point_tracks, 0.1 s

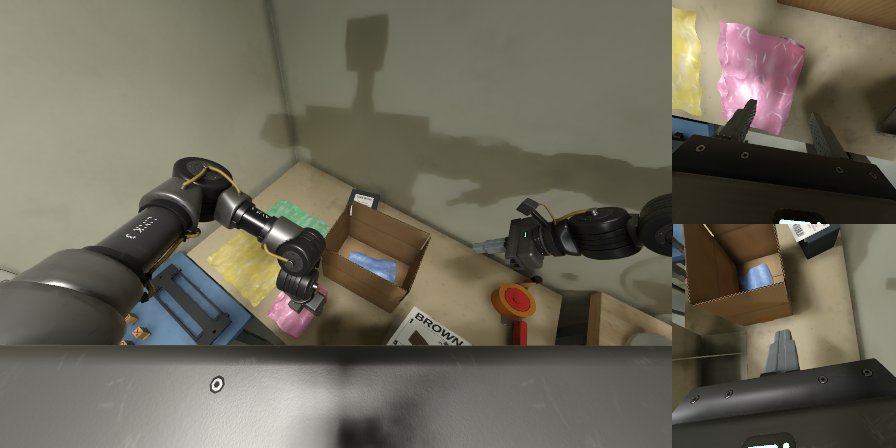R 364 61 568, -50 22 84, 50 -72 48, 0. L -84 239 667, 0 56 83, 83 46 -31, 72. Base. Head 0 56. Camera 783, 0 -56 -83
0: (538.2, 239.9, 0.467)
1: (477.8, 250.2, 0.563)
2: (479.3, 244.1, 0.573)
10: (302.0, 290.8, 0.568)
11: (319.4, 312.2, 0.653)
12: (294.9, 294.6, 0.682)
base: (0.000, 0.000, 0.000)
head: (0.001, 0.977)

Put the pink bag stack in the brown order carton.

0: (538.4, 240.0, 0.468)
1: (478.0, 250.2, 0.563)
2: (479.5, 244.2, 0.573)
10: (302.5, 290.8, 0.568)
11: (319.8, 312.3, 0.653)
12: (295.3, 294.7, 0.681)
head: (0.004, 0.978)
